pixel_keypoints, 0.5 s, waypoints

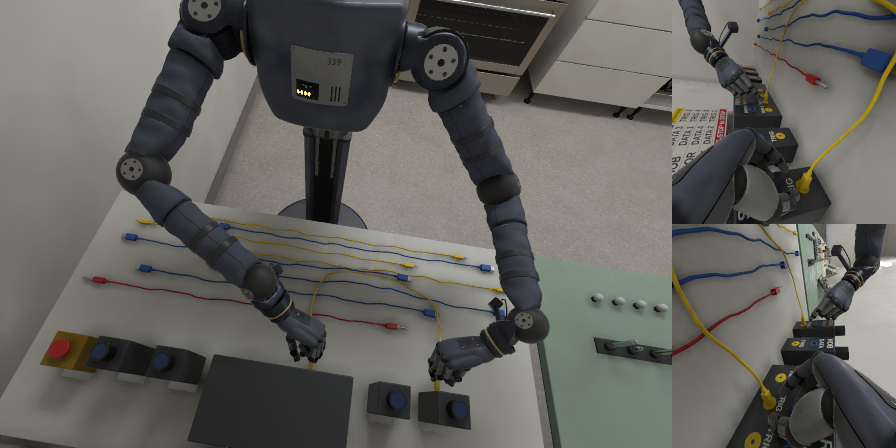R -68 300 724, -9 93 35, 100 9 3, 12, tips 15 28 124, 15 67 126, 7 42 71, -10 41 62, -21 39 58. L 241 347 719, -19 91 36, 97 22 -5, 12, tips 15 -28 124, 15 -66 125, 7 -43 71, -10 -41 65, -22 -39 58. Base. Camera 850, 7 -48 -87

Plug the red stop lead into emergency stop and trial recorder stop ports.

R427583468407644477423655468t500501500i500500500m500501503r500500504l500500501 L603625473604691480593693473t500500500i500500500m499499503r500500502l501500501 B500500500
